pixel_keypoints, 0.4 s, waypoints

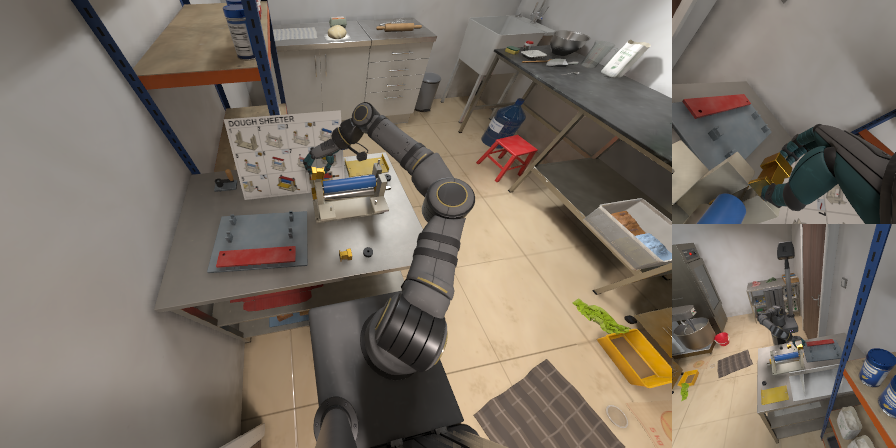R -59 -171 722, -22 52 82, -96 3 -27, 34, tips 12 15 104, 17 62 105, 3 62 106. Base. Head -11 55. Camera 704, 0 -57 -82

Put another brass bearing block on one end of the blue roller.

R487378512487423508475422514t503534488i500477493m501487496 B500500500
